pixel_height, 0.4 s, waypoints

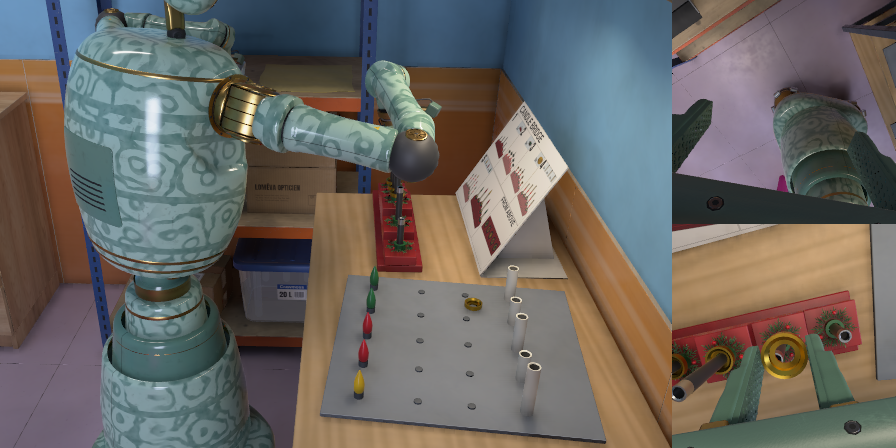R 167 650 1490, 26 97 -1, -2 0 -100, 35. L -297 667 1892, 0 100 0, 72 0 -69, 110. Base. Camera 849, 1 47 88, 100 -1 0

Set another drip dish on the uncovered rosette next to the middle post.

R400174183500499500494 L221113183500500500500 B500500500
